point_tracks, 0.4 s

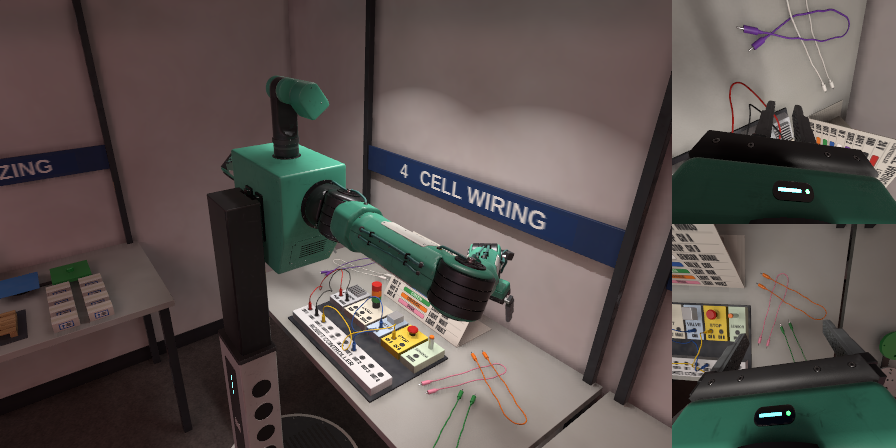R 433 239 1276, 25 74 62, 72 28 -63, 110. L -23 122 1949, 42 74 53, 88 -48 -3, 27. Base. Camera 1089, -1 -91 -42
0: (485.6, 279.0, 1.201)
1: (466.6, 298.2, 1.317)
2: (509.5, 316.6, 1.235)
10: (317.4, 231.1, 1.886)
11: (334.3, 248.6, 1.949)
12: (324.9, 253.7, 1.950)
base: (0.000, 0.000, 0.000)

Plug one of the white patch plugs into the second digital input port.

0: (485.6, 278.9, 1.202)
1: (466.6, 298.1, 1.317)
2: (509.4, 316.5, 1.235)
10: (327.2, 229.5, 1.959)
11: (344.5, 248.4, 2.003)
12: (336.5, 254.5, 1.989)
